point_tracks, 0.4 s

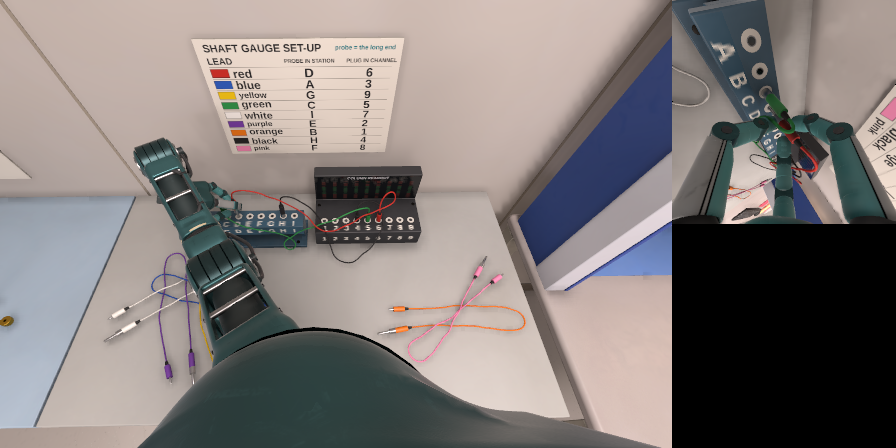R -270 -44 798, 40 6 92, 52 -83 -17, 20, tips 0 -18 152, 16 9 152, -16 9 152. Base. Camera 1635, 0 -56 -83
0: (190.2, 199.4, 0.688)
1: (225.3, 212.2, 0.802)
2: (232.6, 199.1, 0.795)
3: (0.000, -0.018, 0.152)
4: (0.016, 0.009, 0.152)
5: (-0.016, 0.009, 0.152)
base: (0.000, 0.000, 0.000)

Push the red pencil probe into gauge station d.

0: (197.4, 187.0, 0.684)
1: (224.6, 210.5, 0.795)
2: (235.8, 195.5, 0.796)
3: (0.000, -0.024, 0.153)
4: (0.018, 0.010, 0.153)
5: (-0.018, 0.010, 0.153)
